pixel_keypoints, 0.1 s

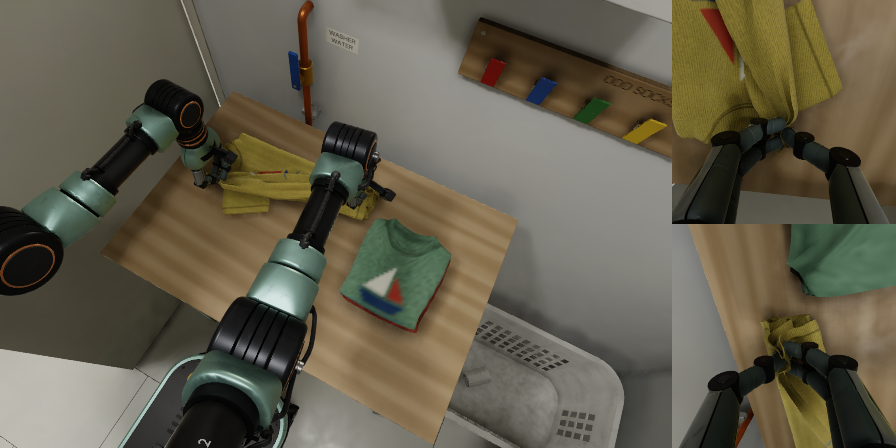R 50 -72 836, 13 18 98, -56 82 -8, 0, tips 0 -6 142, 12 7 144, -12 8 144. L -263 -106 888, 3 39 92, -43 84 -34, 0, tips 0 6 142, 12 -6 144, -12 -8 144. Base. Camera 1608, 2 -40 -91

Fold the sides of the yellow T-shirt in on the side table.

R518427526528441522522452524t500521487i500483491m500483491 L362381500t500480488i500517491m500518491 B500500500
